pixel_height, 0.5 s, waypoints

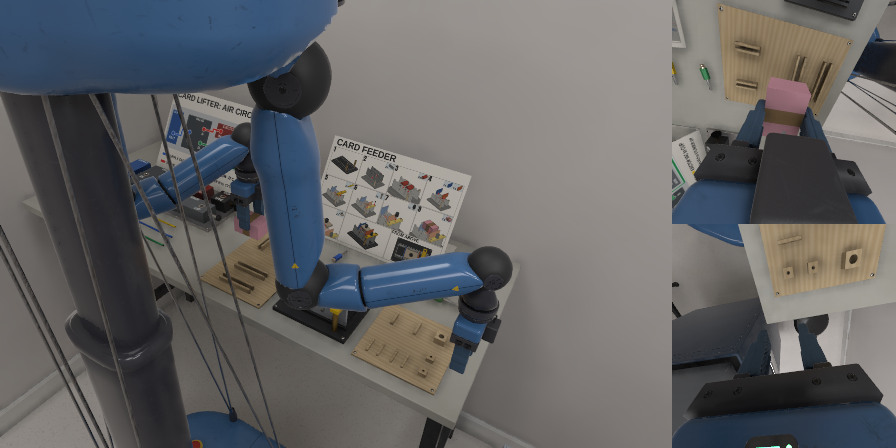R 285 725 614, 0 100 0, 51 0 86, 40. L -178 694 1010, -1 100 0, -48 0 -88, 50. Base. Camera 855, 3 57 82, 100 -5 0

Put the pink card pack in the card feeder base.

R461356130500500500500 L303250161499503499490 B500499500
